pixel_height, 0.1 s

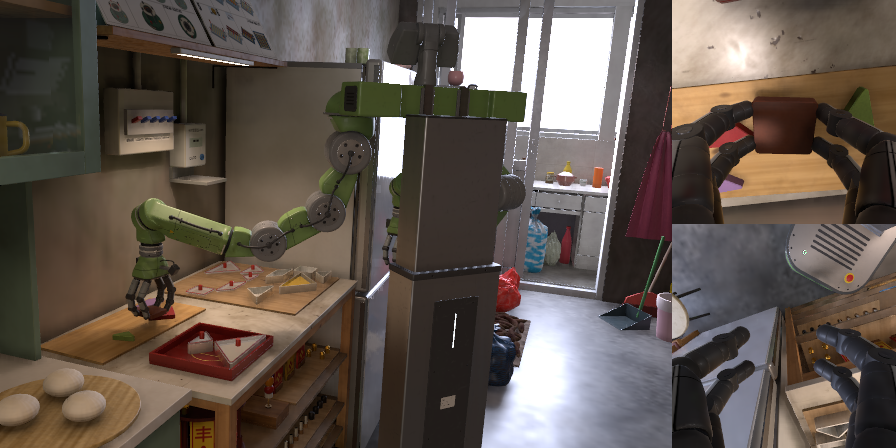R 234 506 1931, 0 100 0, -59 0 -81, 60, tips 18 -38 147, 18 37 147, -18 37 147, -18 -38 147. L -463 556 1484, -1 100 0, -48 -1 -88, 53, tips 18 35 146, 18 -34 146, -18 -34 146, -18 34 146. Base. Camera 616, 1 20 98, 100 -5 0

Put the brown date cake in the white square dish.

R397259110500500500501t500500500i500500500m500500500r500500500 L167299070501499499485t500489498i500516496m500516497r500483496 B500500500
